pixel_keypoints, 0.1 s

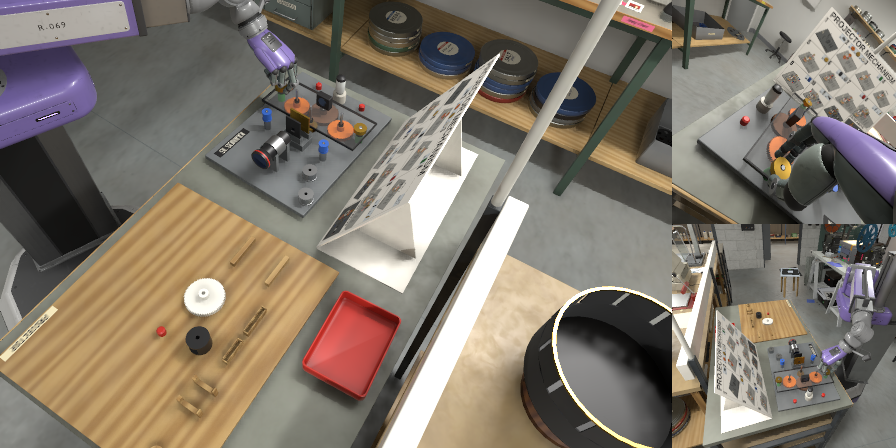R -129 -330 1153, -8 56 83, 85 48 -24, 22, tips 16 28 121, 24 65 122, 6 66 122, -8 30 75, -17 31 66. Base. Camera 842, 6 -56 -83

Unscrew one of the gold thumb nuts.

R443225499440290494450291504t501520492i498491498m500490496r500499496l501499496 B500500500
